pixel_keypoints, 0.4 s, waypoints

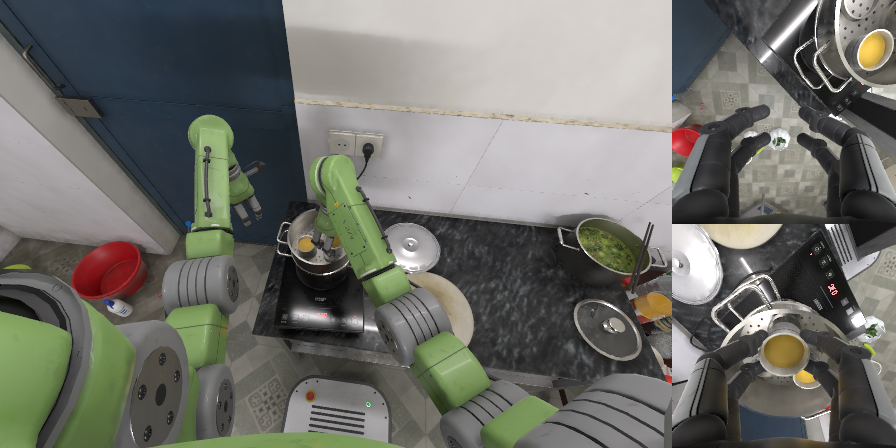R -6 47 760, 0 56 83, -64 64 -43, 33, tips 19 -24 146, 18 25 146, -18 25 146, -18 -24 146. L -243 -27 767, 5 60 80, 63 60 -50, 31, tips 18 24 147, 18 -24 147, -18 -23 146, -18 24 147. Base. Camera 1682, 0 -56 -83

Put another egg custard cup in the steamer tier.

R496492525501522517493536526t500516494i499477492m499478493r499522492 L397437500417493497408475502t500501500i500500500m500500500r500500500 B500500500
